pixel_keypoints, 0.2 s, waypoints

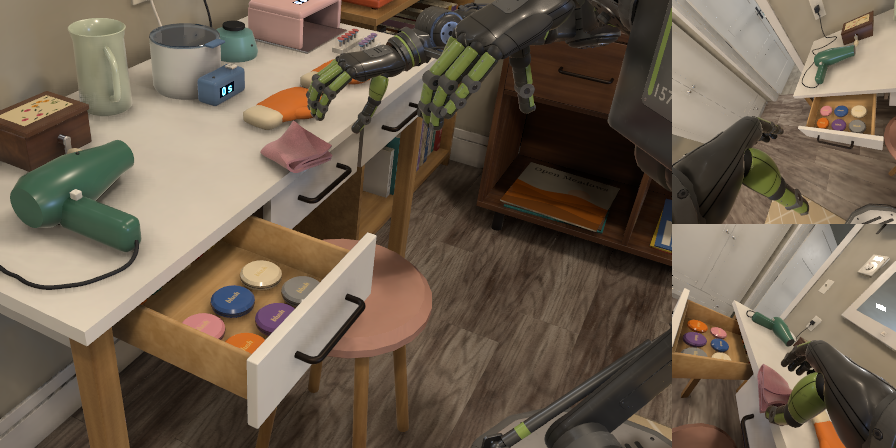R 5 -170 1189, -47 83 31, -77 -20 -61, 64, tips 15 8 125, 21 86 125, 4 87 126, -13 87 122, -28 89 109. L 153 -126 789, -5 83 55, 96 -11 26, 96, tips 15 12 123, 21 -106 124, 4 -106 125, -13 -107 122, -28 -104 102. Camera 706, 5 -83 -55

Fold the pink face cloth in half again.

R534241502523354505476329496t500488500i500512500m500512500r500512500l500509496 L660157500688318500591329500
